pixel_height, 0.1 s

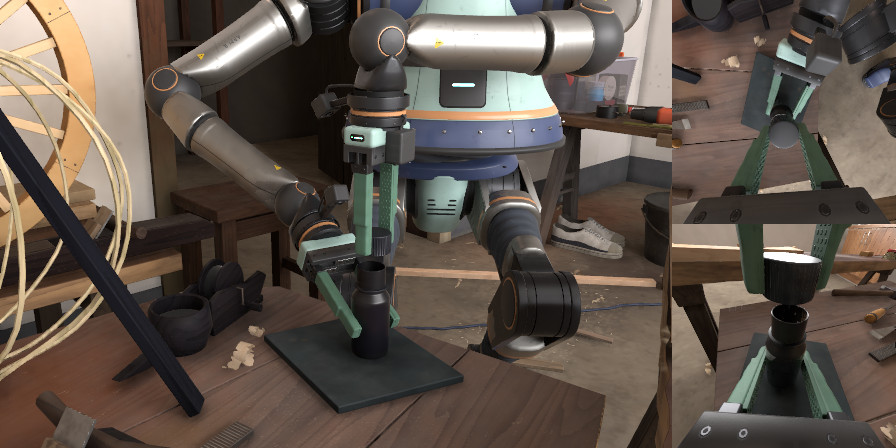R 46 353 701, 44 43 -79, -87 0 -49, 45. L 48 247 708, 0 100 0, 59 0 81, 39. Camera 407, 0 31 95, 100 0 0

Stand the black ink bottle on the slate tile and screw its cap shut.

R370322051500500500490 L373239158500500500491
